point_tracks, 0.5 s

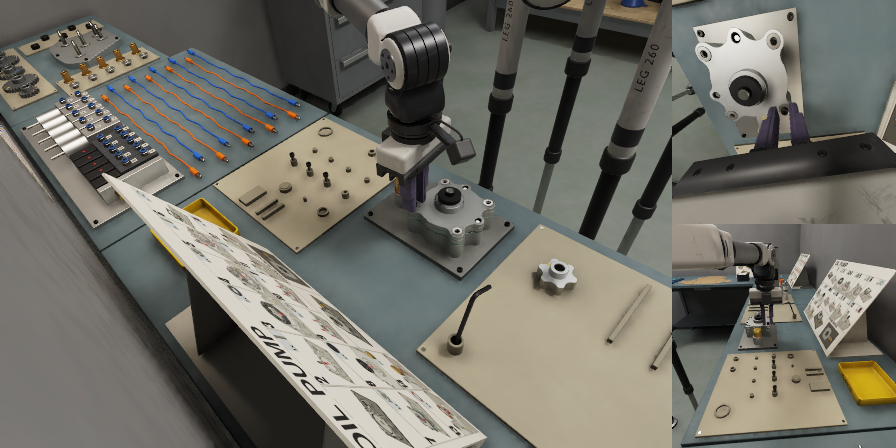R 119 -39 665, 13 70 71, -67 58 -45, 15. Base. Camera 527, -13 -69 -71
0: (413.2, 131.0, 0.580)
1: (419.9, 191.0, 0.673)
2: (406.2, 203.9, 0.657)
base: (0.000, 0.000, 0.000)

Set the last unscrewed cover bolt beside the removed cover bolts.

0: (412.9, 131.2, 0.580)
1: (424.5, 198.4, 0.661)
2: (401.2, 196.5, 0.670)
